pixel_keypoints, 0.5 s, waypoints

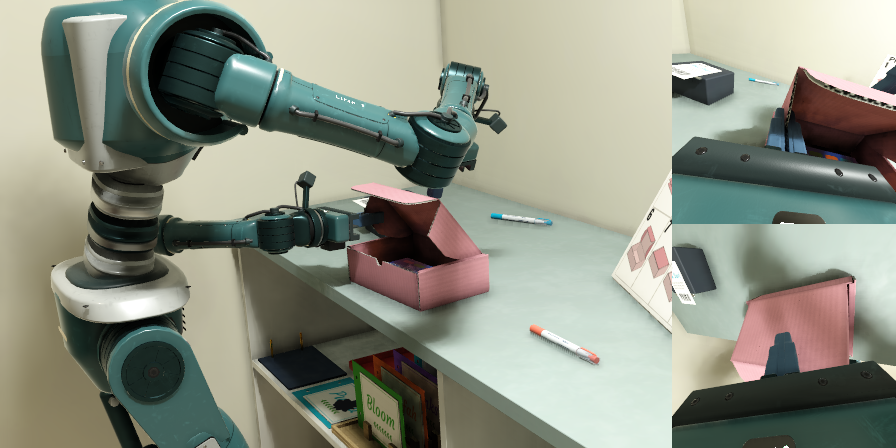R 171 -57 1617, -14 80 58, 48 57 -66, 0. L 73 -12 1719, 84 -13 52, 54 13 -83, 2. Base. Camera 1338, -8 -96 -25

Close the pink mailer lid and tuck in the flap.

R621401513603482512610492512 L483502500541490501536488499 B500500500
